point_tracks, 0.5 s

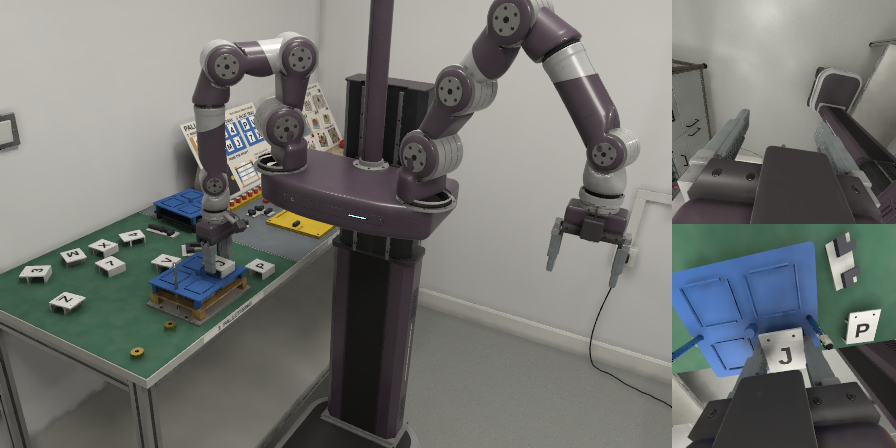R -299 98 1448, -4 90 43, 48 -36 80, 52. L 438 82 1017, -4 90 43, -88 -24 42, 94. Base. Camera 817, 4 -90 -43
0: (214.9, 218.6, 1.397)
1: (208.0, 267.4, 1.419)
2: (226.2, 255.7, 1.477)
10: (597.0, 207.8, 0.965)
11: (547.9, 260.8, 1.040)
12: (615.6, 278.2, 0.993)
base: (0.000, 0.000, 0.000)

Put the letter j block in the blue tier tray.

0: (215.1, 219.4, 1.398)
1: (209.5, 267.3, 1.425)
2: (225.1, 257.1, 1.474)
10: (597.0, 207.8, 0.965)
11: (547.9, 260.8, 1.041)
12: (615.6, 278.2, 0.993)
